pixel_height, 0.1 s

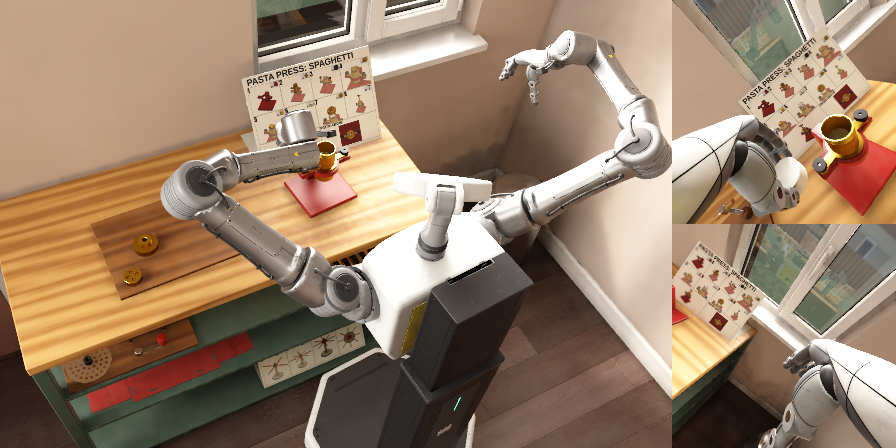R 586 1206 1467, 0 100 0, -51 0 86, 104, tips 9 -10 133, 25 112 135, 7 113 135, -11 113 131. L -36 1324 1286, 0 100 -1, 29 -1 -96, 40, tips 14 -21 134, 26 -77 135, 6 -78 135, -11 -47 60. Base. Camera 1554, 5 78 62, 100 -6 0

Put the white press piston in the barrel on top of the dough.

R518087347500500500500 L309141246501515499485t502465489i497517495m499519494r500500500 B500500500
